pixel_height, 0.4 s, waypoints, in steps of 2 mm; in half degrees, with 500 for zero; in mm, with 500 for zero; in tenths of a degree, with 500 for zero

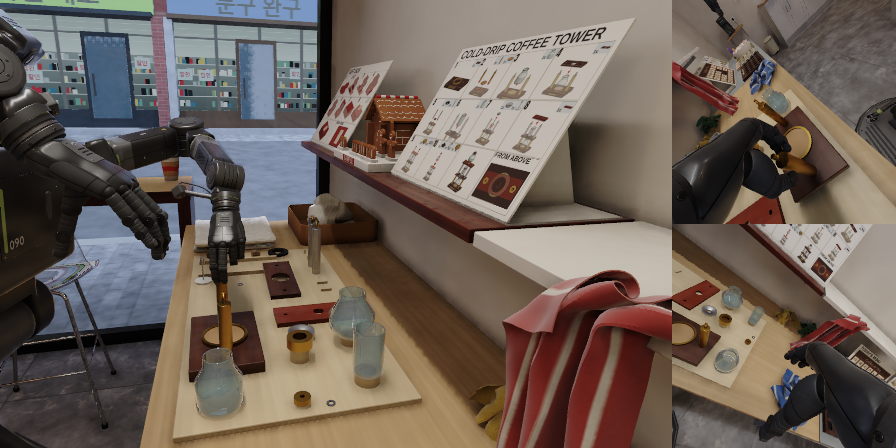R -277 186 532, 0 100 0, 99 0 16, 96, tips 15 -12 123, 21 106 124, 4 106 125, -13 107 122, -28 104 102. L -244 377 913, 0 100 1, -19 0 98, 28, tips 16 -25 124, 23 -68 125, 7 -68 125, -10 -43 56, -22 -42 51. Base. Camera 1281, 1 27 96, 100 -2 0

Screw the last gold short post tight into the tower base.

R110246548t500500500 L220273452500437500501t500500500i500499500m500500500r500502508l501502506 B500500500
